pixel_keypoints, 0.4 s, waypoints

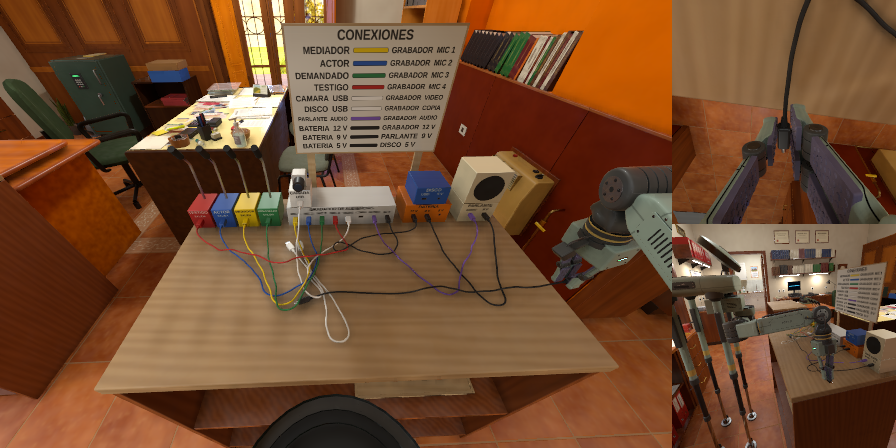R 519 120 535, 21 71 68, -19 -65 74, 12. Base. Head 0 41. Camera 508, 0 -75 -66

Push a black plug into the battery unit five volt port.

R708501566690554579679544561 B500500500
